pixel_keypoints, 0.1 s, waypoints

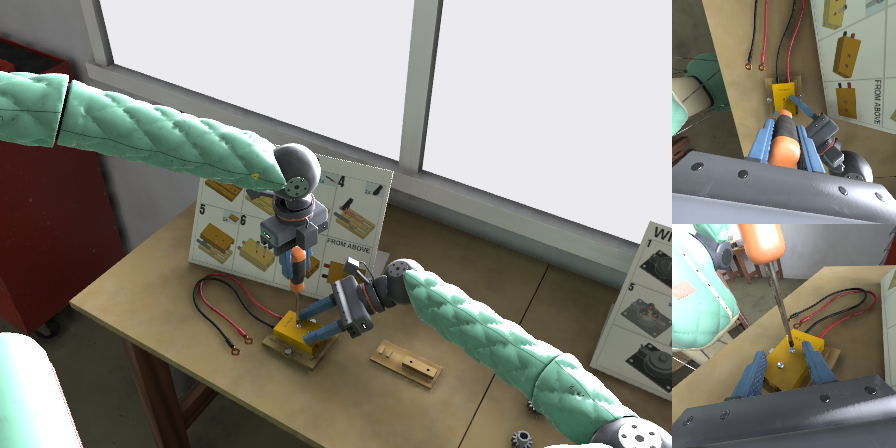R -56 199 1216, -90 43 10, -22 -64 74, 50. L -72 76 1120, -1 76 65, 76 -41 50, 29. Base. Camera 1858, 1 -76 -65

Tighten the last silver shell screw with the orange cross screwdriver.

R526615499474674501467632501 L457488501468558499450572504 B500499500
